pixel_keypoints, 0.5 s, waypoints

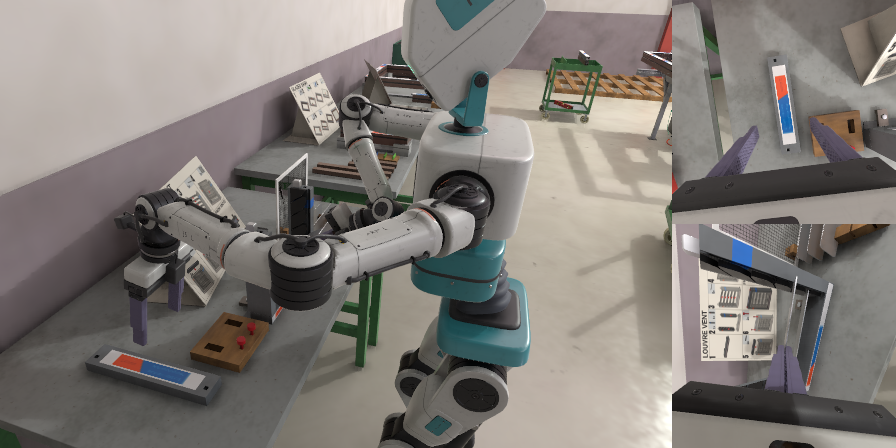R -82 67 1202, -79 37 48, 53 82 24, 1. L -350 190 897, -21 83 51, 30 -44 84, 95. Base. Camera 772, 2 -88 -47

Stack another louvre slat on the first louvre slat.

R500514505463536506466541504 L323572500340617500303671500 B500500500
